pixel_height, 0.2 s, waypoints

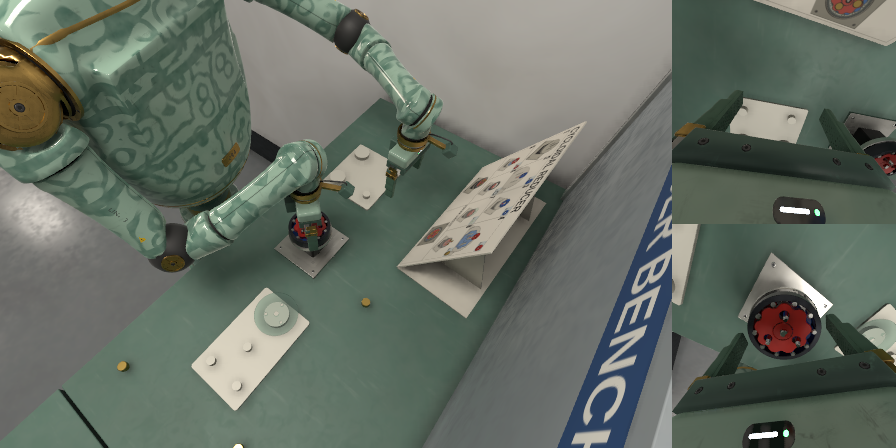R -65 707 449, 0 100 0, 17 0 -99, 110. L 162 695 576, 0 100 0, -64 0 -77, 108. Base. Camera 806, -1 84 54, 100 1 0

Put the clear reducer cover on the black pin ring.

R307219126500495501500 L403177112500500500500
